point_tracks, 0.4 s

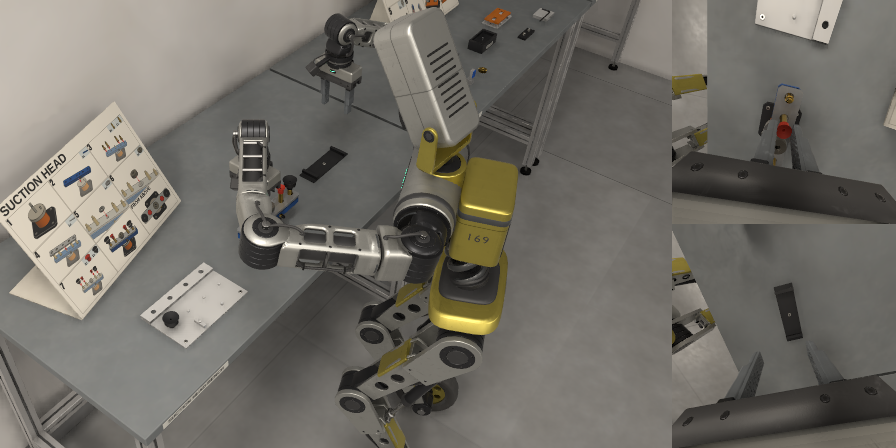R 1 -308 1867, -5 73 69, -81 -43 40, 60. L -186 -41 1689, -5 72 69, -82 -43 38, 20. Base. Camera 2118, 5 -72 -69
0: (337.8, 61.4, 1.785)
1: (348.1, 108.3, 1.851)
2: (323.0, 96.9, 1.883)
10: (253.7, 165.1, 1.606)
11: (248.3, 201.6, 1.697)
12: (261.6, 208.8, 1.682)
base: (0.000, 0.000, 0.000)

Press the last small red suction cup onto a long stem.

0: (338.0, 61.4, 1.784)
1: (348.2, 108.3, 1.851)
2: (323.1, 96.9, 1.883)
10: (254.1, 164.6, 1.606)
11: (245.8, 199.7, 1.700)
12: (265.2, 210.3, 1.677)
